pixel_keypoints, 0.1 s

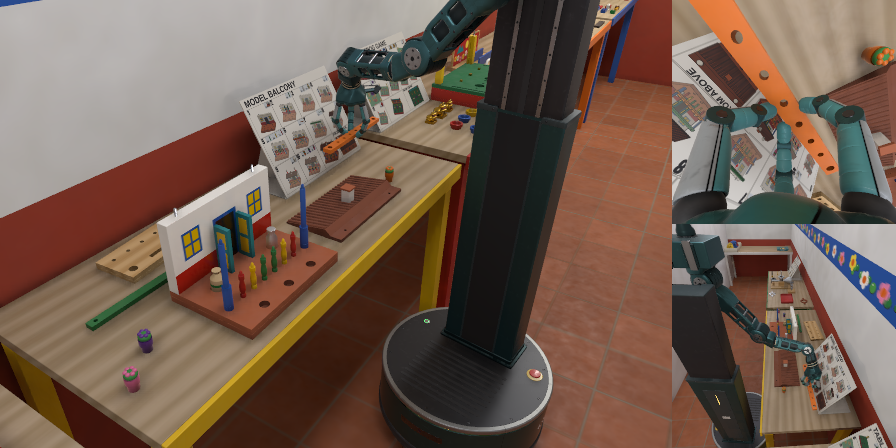R 45 -291 1714, 0 85 52, -6 52 -85, 26, tips 0 -19 149, 25 14 152, -15 8 149. Base. Camera 774, 0 -85 -53

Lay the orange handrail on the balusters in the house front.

R514302499513355495513361502t500505498i481489491m508495495
